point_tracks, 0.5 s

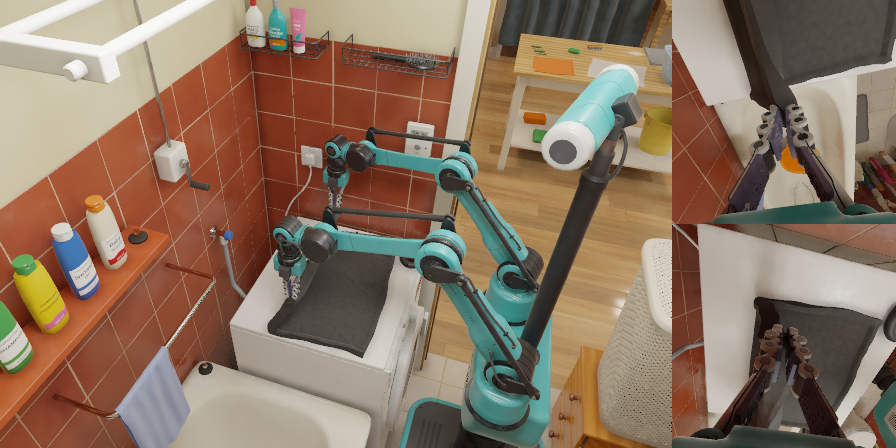R -2 -65 1868, -3 76 65, 94 24 -24, 4. L -133 213 1538, -2 76 65, 94 23 -24, 4. Camera 1350, 1 -76 -64
0: (335.2, 178.6, 1.790)
1: (331.3, 204.6, 1.871)
2: (337.4, 206.0, 1.865)
10: (289.2, 265.3, 1.460)
11: (294.6, 294.5, 1.535)
12: (287.1, 292.4, 1.541)

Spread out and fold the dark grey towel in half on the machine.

0: (347.8, 181.1, 1.779)
1: (344.3, 207.5, 1.858)
2: (349.5, 208.7, 1.854)
10: (304.4, 269.2, 1.448)
11: (309.8, 298.7, 1.522)
12: (301.5, 296.4, 1.529)
